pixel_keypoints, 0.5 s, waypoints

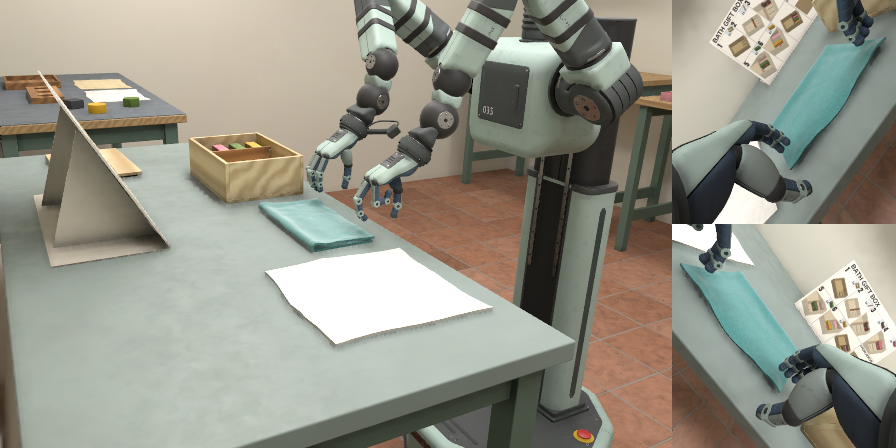R -8 -82 1339, -7 95 31, -84 12 -53, 50, tips 12 8 105, 17 71 105, 3 71 106, -10 71 102. L 78 -20 1176, -7 95 32, 93 -5 35, 50, tips 12 -8 105, 20 -71 105, 5 -71 105, -8 -34 56. Base. Camera 423, 2 -94 -34

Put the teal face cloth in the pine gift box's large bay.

R497353492510435498478443488t500493500i500507500m500506500r500506500 L548383492558478492527480493t500500499i500500500m500499500r500499500 B500500500
